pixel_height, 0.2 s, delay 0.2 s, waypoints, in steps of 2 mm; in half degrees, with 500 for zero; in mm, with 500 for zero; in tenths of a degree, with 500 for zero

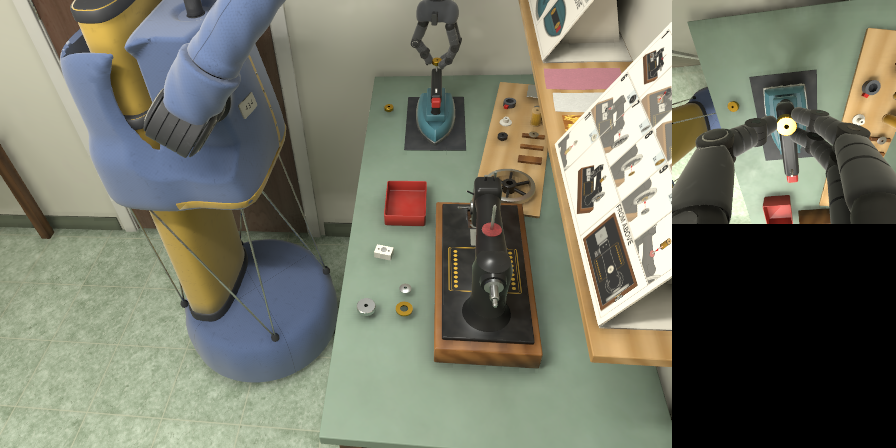R 202 850 1497, 0 100 0, 96 0 -29, 16, tips 0 -20 176, 15 19 177, -15 20 178. Base. Camera 1801, -7 70 71, 100 9 0

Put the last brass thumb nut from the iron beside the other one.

R435053482500501500485t500507497i500496499m500492497
